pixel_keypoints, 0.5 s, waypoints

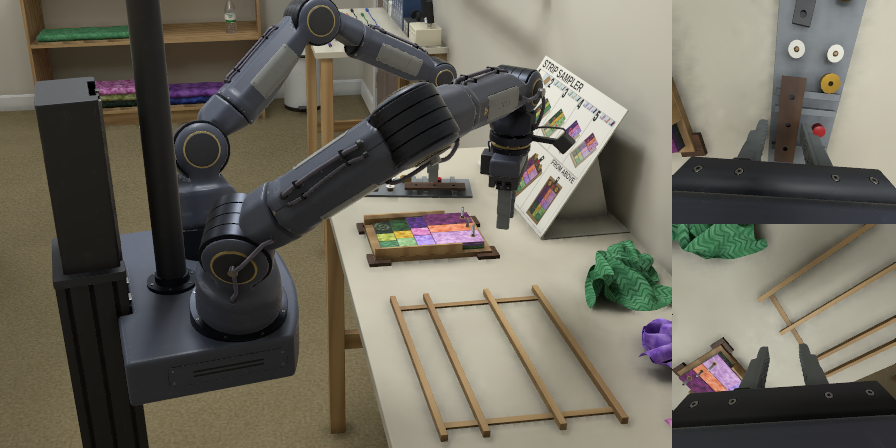R 287 -13 1440, 2 90 44, -34 42 -84, 37. L 217 -117 1912, 1 90 43, 4 -43 90, 41. Base. Camera 1629, -1 -90 -43

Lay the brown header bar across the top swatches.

R677401473676492474667513474 L597347500594415500596430500 B500500500
